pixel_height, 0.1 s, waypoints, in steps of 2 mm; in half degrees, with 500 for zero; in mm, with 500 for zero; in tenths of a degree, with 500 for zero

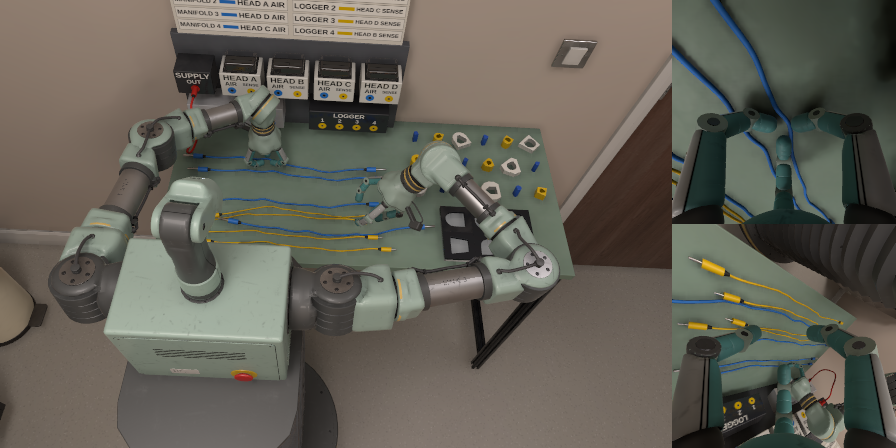R 122 1034 688, -55 84 2, -84 -55 2, 59, tips 0 -37 147, 32 19 147, -32 19 146. L -138 1175 944, 0 100 6, -6 -6 100, 19, tips 0 18 132, 15 -9 132, -15 -9 132. Base. Camera 2035, 4 85 53, 100 -5 0

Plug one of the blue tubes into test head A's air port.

R366211500501499500499t500500500i500500500m500500500 L266161429500500499492t500495500i497502500m503502500 B500500500
